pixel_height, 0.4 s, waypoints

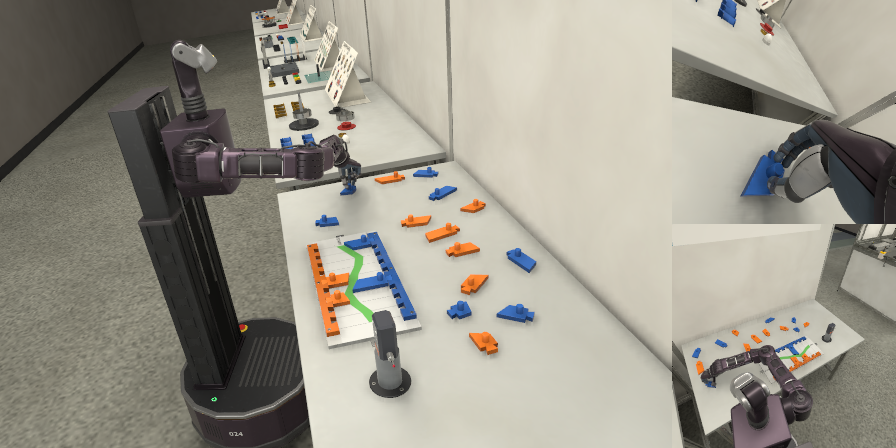R -52 751 1675, 0 100 0, 52 0 86, 18, tips 13 23 104, 20 53 105, 5 55 105, -8 33 55, -18 32 50. Base. Camera 773, -6 47 88, 99 13 0

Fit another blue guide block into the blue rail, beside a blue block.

R348184019500500500482t500503500i500496500m500491500r500500499l500500500 B500499500
